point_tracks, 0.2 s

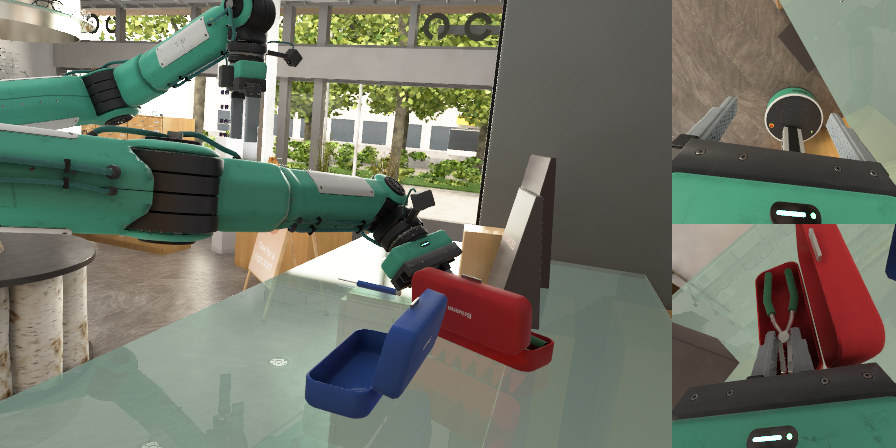R 178 123 757, 54 74 -40, -77 24 -59, 17. L -165 -161 963, -8 98 18, 37 19 -91, 110. Camera 278, 8 -98 -18
0: (411.0, 246.0, 0.805)
1: (470.3, 306.6, 0.768)
2: (453.8, 315.6, 0.746)
10: (245.5, 63.0, 0.942)
11: (250.7, 134.3, 0.904)
12: (234.7, 131.2, 1.022)

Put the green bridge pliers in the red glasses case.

0: (410.1, 251.5, 0.807)
1: (465.6, 314.1, 0.765)
2: (456.7, 319.0, 0.753)
10: (245.4, 62.9, 0.941)
11: (250.7, 134.3, 0.904)
12: (234.7, 131.1, 1.022)
